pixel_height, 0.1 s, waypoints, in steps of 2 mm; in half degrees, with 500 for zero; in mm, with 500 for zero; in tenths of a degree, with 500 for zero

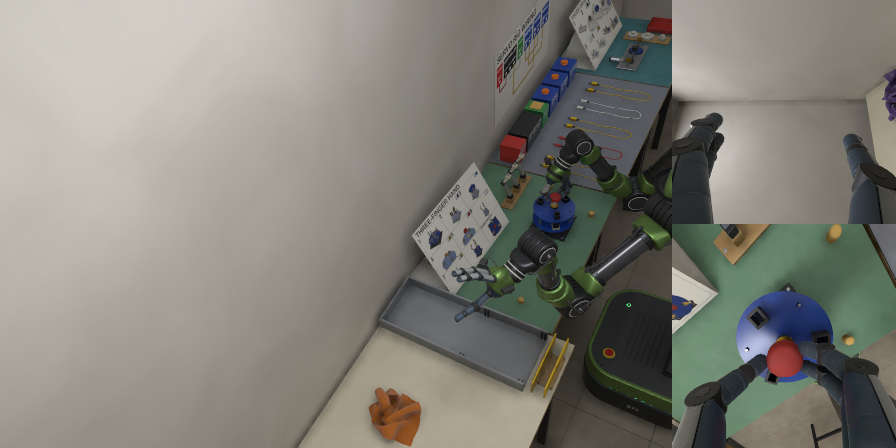R 500 1634 1523, -1 100 1, 94 1 35, 32, tips 0 -25 145, 12 24 146, -12 24 146. L 70 1232 847, -92 -12 -38, -6 98 -17, 126, tips 0 75 145, 12 -74 147, -12 -74 146. Base. Camera 2592, -15 72 68, 98 20 0

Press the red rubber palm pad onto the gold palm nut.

R554199469500500499486t500510497i500492498m500491497 L459296680i500500500m500499500 B500500501
